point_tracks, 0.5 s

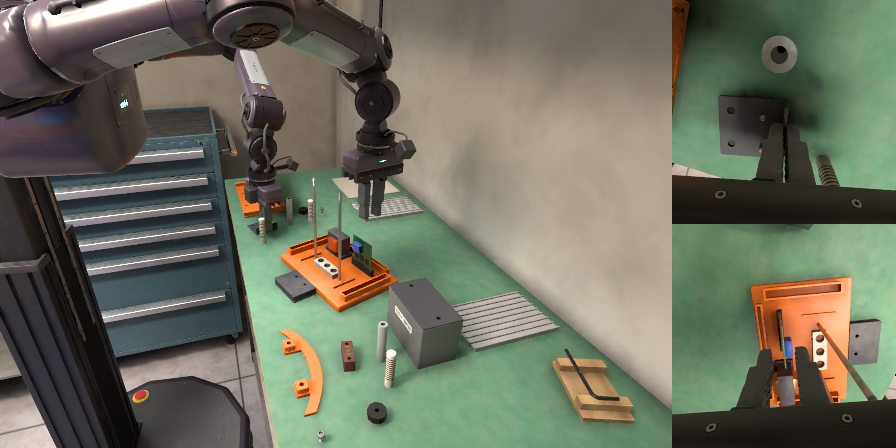R 66 -26 795, -3 90 44, -82 23 -53, 20. L -177 4 1047, 0 89 46, 57 38 -73, 2. Base. Camera 1329, 0 -89 -46
0: (373.3, 149.3, 0.742)
1: (376.9, 207.5, 0.806)
2: (361.1, 212.0, 0.785)
10: (262.1, 180.8, 0.992)
11: (267.8, 226.4, 1.039)
12: (263.9, 223.1, 1.055)
base: (0.000, 0.000, 0.000)

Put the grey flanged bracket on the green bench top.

0: (373.3, 149.3, 0.746)
1: (377.1, 207.0, 0.810)
2: (361.4, 211.6, 0.789)
10: (262.0, 182.1, 0.992)
11: (269.3, 229.0, 1.033)
12: (262.3, 223.0, 1.062)
